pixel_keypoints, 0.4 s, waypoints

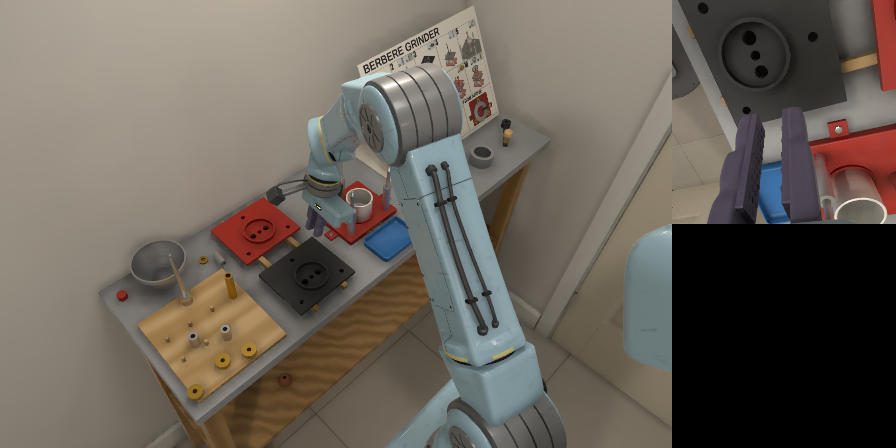R -45 2 1037, -20 77 61, -63 -58 52, 13. Base. Camera 1705, 0 -67 -74

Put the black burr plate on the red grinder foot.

R471466542468544539458531537 B500500500
